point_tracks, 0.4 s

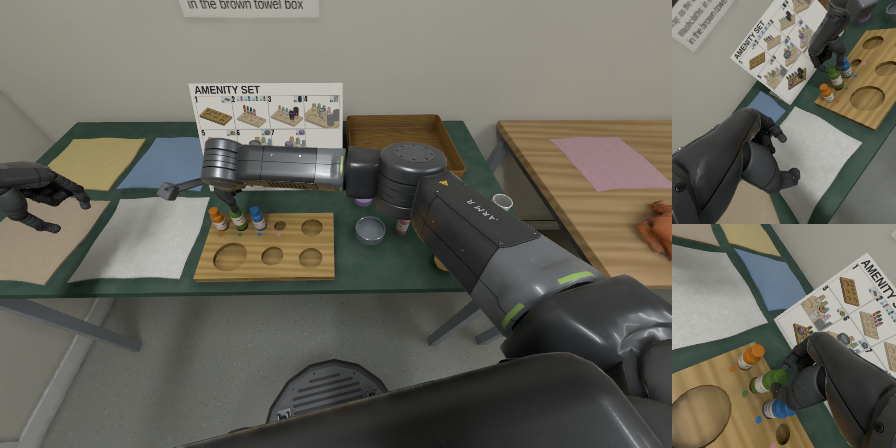R -256 -48 636, 0 60 80, -53 -68 51, 8, tips 17 31 124, 16 63 125, 7 45 63, -10 43 56, -22 42 51. L -496 -17 472, -1 60 80, -38 74 -55, 27, tips 15 -18 124, 16 -76 125, 6 -43 74, -10 -40 66, -21 -39 60. Base. Head -12 52. Camera 593, 1 -60 -80
0: (214.1, 166.4, 0.540)
1: (234.0, 207.4, 0.629)
2: (230.4, 200.3, 0.643)
3: (0.017, 0.031, 0.124)
4: (0.016, 0.063, 0.125)
5: (0.007, 0.045, 0.063)
6: (-0.010, 0.043, 0.056)
7: (-0.022, 0.042, 0.051)
10: (-1.2, 162.5, 0.376)
11: (54.3, 223.0, 0.459)
12: (78.8, 204.8, 0.485)
13: (0.015, -0.018, 0.124)
14: (0.016, -0.076, 0.125)
15: (0.006, -0.043, 0.074)
16: (-0.010, -0.040, 0.066)
17: (-0.021, -0.039, 0.060)
base: (0.000, 0.000, 0.000)
head: (-0.209, 0.909)

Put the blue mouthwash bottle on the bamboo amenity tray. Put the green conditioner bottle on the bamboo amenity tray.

0: (214.3, 167.3, 0.544)
1: (233.6, 206.9, 0.634)
2: (231.0, 201.8, 0.645)
3: (0.018, 0.050, 0.118)
4: (0.019, 0.044, 0.118)
6: (-0.011, 0.042, 0.056)
10: (-1.3, 162.5, 0.376)
11: (54.3, 222.9, 0.459)
12: (78.7, 204.8, 0.485)
